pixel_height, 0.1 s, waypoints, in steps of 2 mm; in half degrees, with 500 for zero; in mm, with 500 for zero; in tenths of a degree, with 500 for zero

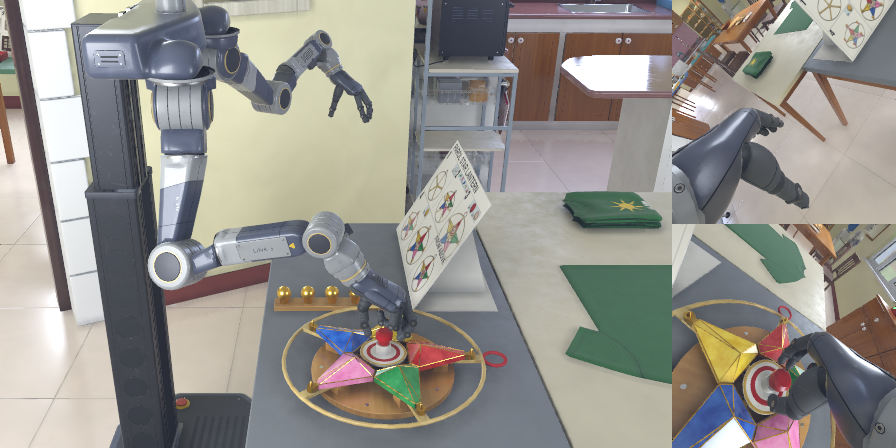R 99 777 1171, 1 100 -1, 99 -1 -11, 46, tips 15 16 124, 23 77 125, 6 77 125, -10 39 64, -21 39 58. L 43 651 2171, -1 100 0, -91 0 42, 96, tips 15 12 123, 21 -106 124, 4 -106 125, -13 -107 122, -28 -104 102. Base. Camera 1650, 0 43 91, 100 -1 0

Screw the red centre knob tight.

R383331436501394501499t500499500i500500500m500500500r500501502l500500501 L347115500500500500500 B500500500
